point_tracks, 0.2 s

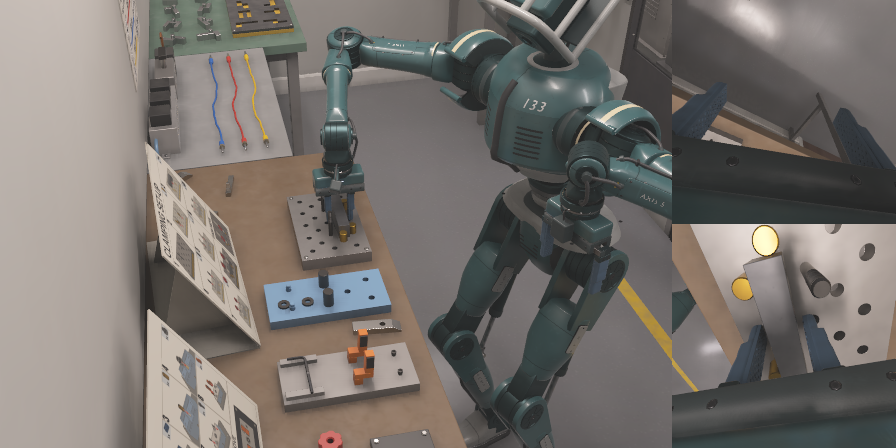R 8 -21 1858, 3 81 58, -98 13 -13, 38. L 407 75 1391, 3 81 58, 48 50 -72, 110. Base. Camera 1108, -3 -81 -58
0: (337.0, 170.0, 1.788)
1: (350.9, 212.3, 1.862)
2: (326.2, 215.6, 1.855)
10: (578.9, 209.5, 1.322)
11: (595.8, 286.9, 1.344)
12: (543.8, 246.9, 1.438)
base: (0.000, 0.000, 0.000)

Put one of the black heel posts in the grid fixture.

0: (337.4, 166.1, 1.783)
1: (351.4, 208.6, 1.857)
2: (326.6, 211.9, 1.849)
10: (578.8, 209.3, 1.321)
11: (595.8, 286.8, 1.344)
12: (543.7, 246.8, 1.438)
